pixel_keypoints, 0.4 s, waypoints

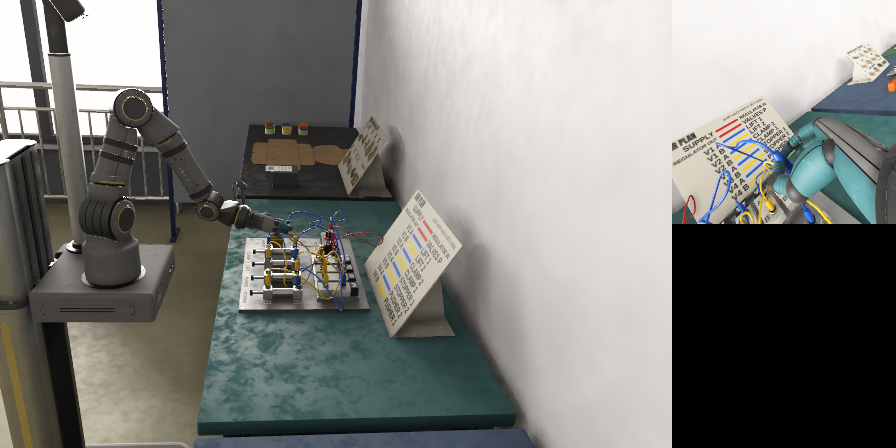R -125 7 1529, 73 15 67, 60 34 -73, 1, tips 15 29 90, 16 47 91, 6 38 53. Base. Camera 832, 6 -92 -39

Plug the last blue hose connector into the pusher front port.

R398515575439519548440522551t502516491i503485490m500500500 B500500500
